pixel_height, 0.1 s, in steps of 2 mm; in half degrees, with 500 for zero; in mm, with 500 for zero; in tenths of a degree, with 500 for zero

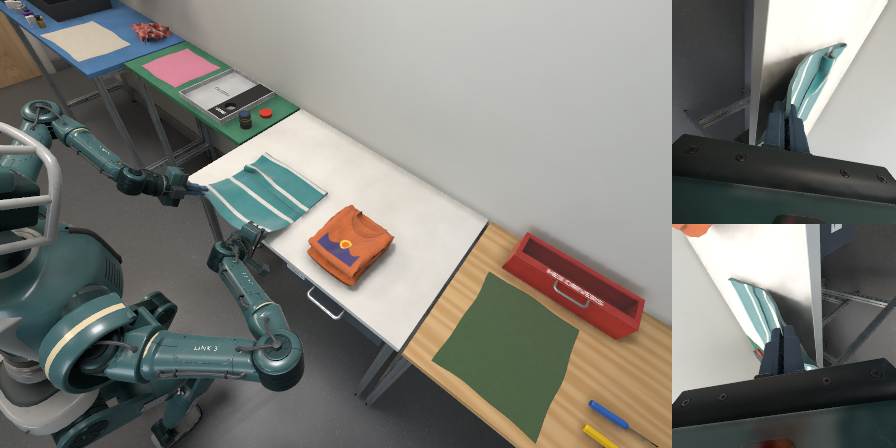R -140 827 571, 30 59 75, -39 79 -47, 3. L -349 831 733, 68 58 44, 39 -80 46, 3. Base. Camera 1690, 7 80 60, 100 -9 0

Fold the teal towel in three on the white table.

R259235435491501507503 L199190433491500509498 B500500500
